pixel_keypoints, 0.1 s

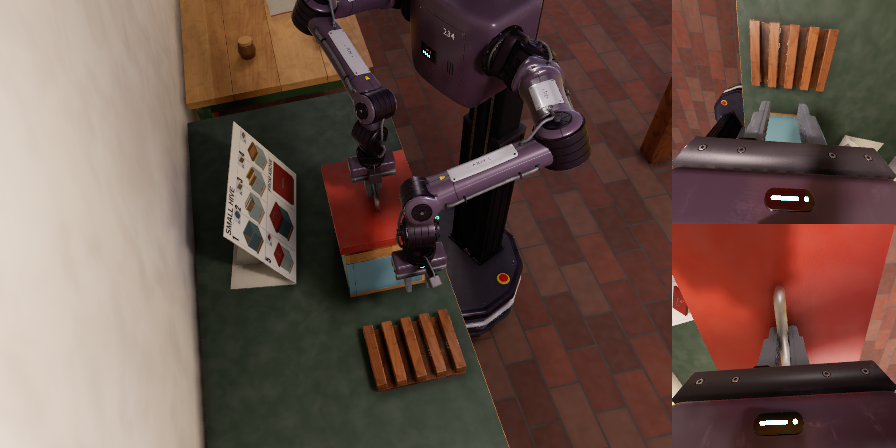R 97 -86 1593, 9 59 80, 98 -20 4, 11. L 188 137 1404, 9 59 80, -98 21 -4, 35. Base. Camera 1519, -9 -59 -80

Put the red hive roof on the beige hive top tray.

R534403500532451500540448500 L581544500 B500500500
